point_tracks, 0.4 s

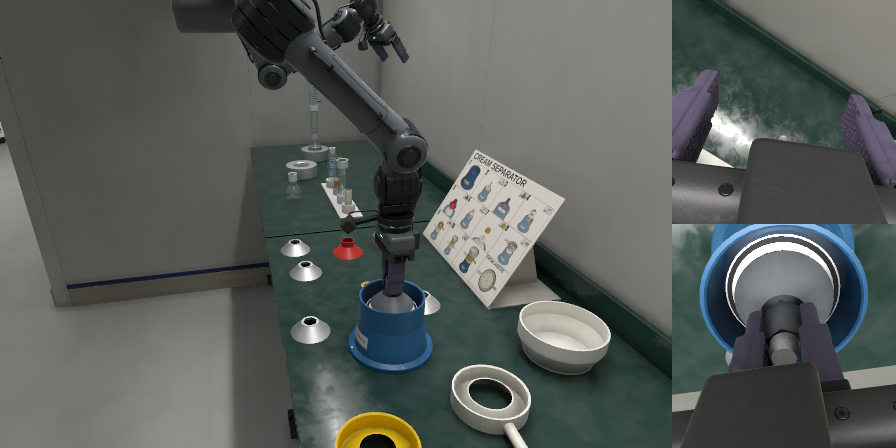R 112 118 931, 1 91 41, 21 40 -89, 25. L 199 -573 1612, 55 53 65, 58 31 -75, 94. Base. Camera 642, -2 -91 -41
0: (393.7, 227.6, 0.881)
1: (387.9, 276.9, 0.951)
2: (395.1, 288.7, 0.910)
10: (375.7, 28.2, 1.535)
11: (404.7, 56.7, 1.570)
12: (382.2, 55.3, 1.655)
base: (0.000, 0.000, 0.000)

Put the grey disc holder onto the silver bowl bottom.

0: (394.0, 232.3, 0.885)
1: (388.6, 281.9, 0.952)
2: (394.9, 292.2, 0.917)
